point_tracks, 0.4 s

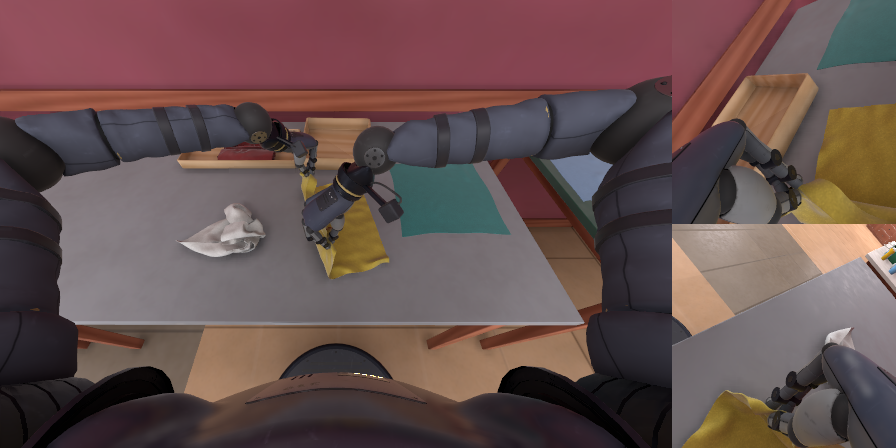R -20 37 493, 6 57 82, -95 29 -14, 0, tips 15 38 125, 25 49 125, 7 52 126, -10 43 56, -22 42 51. L -76 -152 631, 4 53 84, -61 68 -40, 0, tips 16 -36 125, 24 -48 125, 6 -48 124, -11 -43 56, -22 -42 51. Base. Head 0 54. Camera 522, 0 -58 -81
0: (320.0, 205.2, 0.394)
1: (330.4, 238.4, 0.494)
2: (321.7, 241.1, 0.492)
3: (0.015, 0.038, 0.125)
4: (0.025, 0.049, 0.125)
5: (0.007, 0.052, 0.126)
6: (-0.010, 0.043, 0.056)
7: (-0.022, 0.042, 0.051)
10: (300.5, 131.5, 0.530)
11: (305.6, 171.0, 0.627)
12: (310.3, 166.9, 0.635)
13: (0.016, -0.036, 0.125)
14: (0.024, -0.048, 0.125)
15: (0.006, -0.048, 0.124)
16: (-0.011, -0.043, 0.056)
17: (-0.022, -0.042, 0.051)
base: (0.000, 0.000, 0.000)
head: (-0.001, 0.950)

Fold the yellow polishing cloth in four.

0: (336.0, 205.7, 0.405)
1: (347.3, 237.8, 0.503)
2: (338.7, 240.0, 0.503)
3: (0.016, 0.053, 0.121)
4: (0.022, 0.043, 0.124)
5: (0.006, 0.045, 0.123)
7: (-0.021, 0.041, 0.051)
10: (316.6, 132.6, 0.536)
11: (320.6, 170.4, 0.636)
12: (324.9, 166.0, 0.643)
13: (0.016, -0.049, 0.120)
14: (0.022, -0.043, 0.123)
15: (0.006, -0.044, 0.122)
